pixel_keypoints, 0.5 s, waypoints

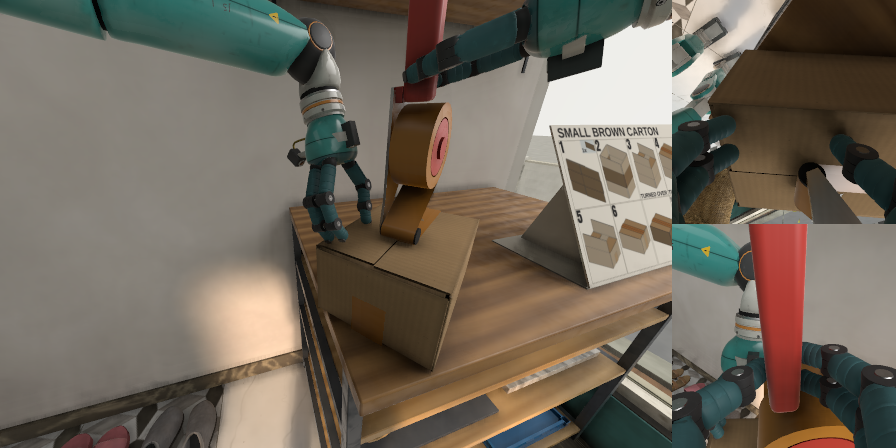R 98 -169 255, -72 -4 69, 63 -46 63, 15, tips 0 -18 144, 12 15 146, -12 15 146. L 22 -3 345, 25 95 16, 59 -28 76, 68, tips 0 43 146, 12 -43 147, -12 -41 147. Base. Head 8 24. Camera 271, 0 -91 -40

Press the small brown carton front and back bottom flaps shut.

R748160384572274440581273409t500524489i500480491m500478491 L493382510527492504497515516t500502500i500506501m500500500 B500500500
